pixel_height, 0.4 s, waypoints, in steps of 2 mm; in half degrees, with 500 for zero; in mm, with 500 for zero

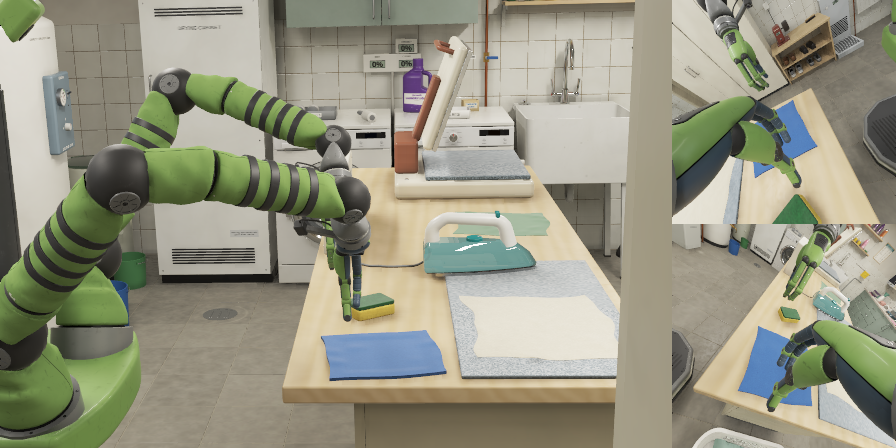R 8 594 1668, 0 100 1, 13 -1 99, 49, tips 15 9 146, 23 73 144, 6 73 144. L -20 588 1947, 0 100 0, -9 0 100, 49, tips 15 -9 146, 23 -72 143, 6 -73 143. Camera 1621, -1 25 97, 100 3 0

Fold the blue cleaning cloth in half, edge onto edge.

R335323489500440500501t500500500i500500500m500500500 L327289493499556500501t500500500i500500500m500500500
